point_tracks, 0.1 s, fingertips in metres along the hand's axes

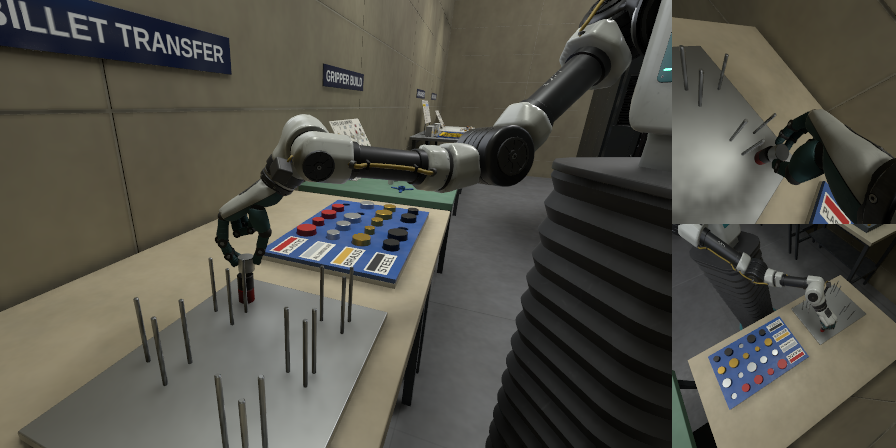R -156 57 582, -2 94 33, -100 -4 5, 19, tips 15 29 124, 24 63 125, 6 63 125, -10 40 60, -21 40 55. Base. Camera 339, 3 -94 -34
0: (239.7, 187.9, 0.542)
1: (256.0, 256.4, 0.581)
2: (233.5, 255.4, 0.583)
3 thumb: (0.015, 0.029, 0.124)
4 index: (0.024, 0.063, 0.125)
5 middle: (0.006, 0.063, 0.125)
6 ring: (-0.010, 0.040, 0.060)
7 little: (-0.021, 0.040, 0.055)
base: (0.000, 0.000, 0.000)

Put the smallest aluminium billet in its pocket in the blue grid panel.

0: (253.7, 174.7, 0.567)
1: (263.8, 241.1, 0.607)
2: (250.8, 240.1, 0.609)
3 thumb: (0.017, 0.051, 0.117)
4 index: (0.022, 0.051, 0.121)
5 middle: (0.006, 0.053, 0.121)
6 ring: (-0.010, 0.041, 0.058)
7 little: (-0.021, 0.040, 0.053)
